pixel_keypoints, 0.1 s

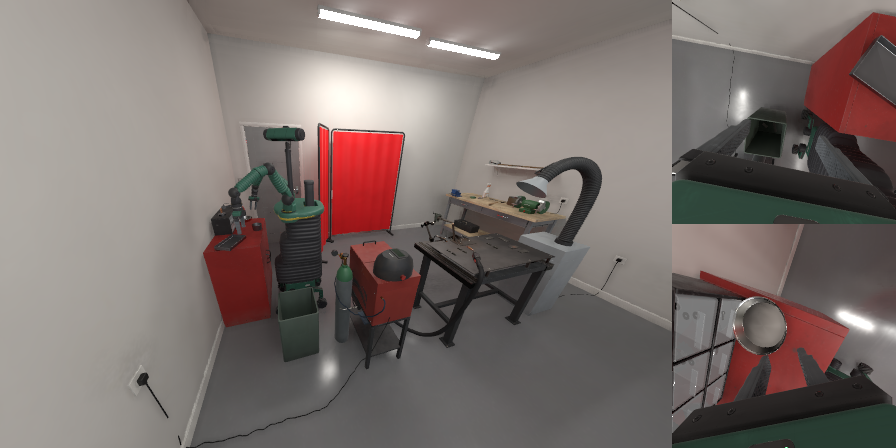R -981 -180 2178, -19 96 20, 61 -5 79, 46. L -676 35 1318, -2 92 39, -23 -39 89, 110. Base. Camera 850, 2 -92 -39

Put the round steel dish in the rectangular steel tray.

R418463513413478513419478512 L402482500 B500500500
